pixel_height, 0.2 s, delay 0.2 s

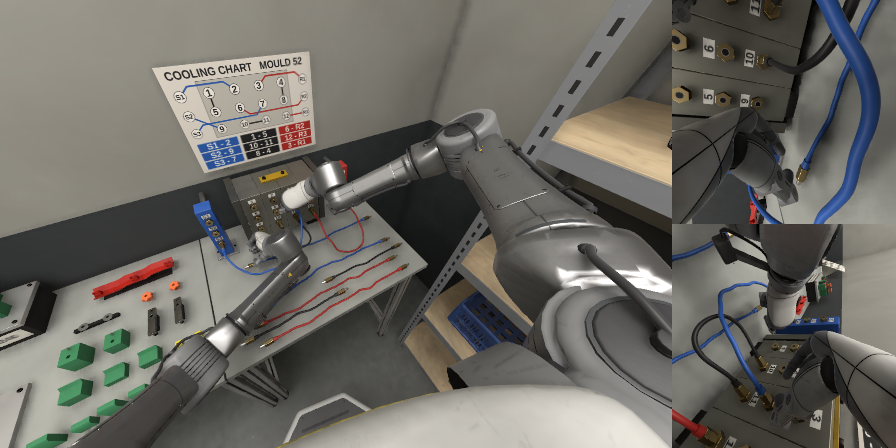R -152 545 603, -24 74 62, -88 10 -46, 12, tips 16 31 122, 18 71 124, 7 47 80, -11 43 71. L -295 671 469, -62 77 -18, 31 3 -95, 11, tips 16 -31 122, 18 -71 124, 7 -47 80, -11 -43 71. Base. Camera 712, 0 73 69, 100 0 0

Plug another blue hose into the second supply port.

R293205167500500500501t500500500i500500500m500500500r500501500 L255260020500493500501t500500500i500500500m500500500r500500500 B500500500
